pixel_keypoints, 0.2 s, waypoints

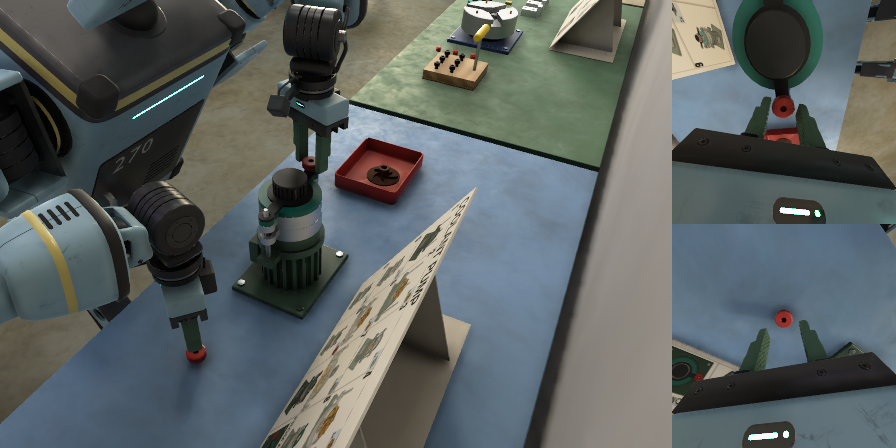R -209 152 804, -3 76 64, -37 -61 70, 42. L -40 -106 908, -4 76 65, -70 -48 52, 36. Base. Camera 707, 3 -76 -65

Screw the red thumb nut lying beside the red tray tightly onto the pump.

R342567500 L477301500463391500488413500 B500500500
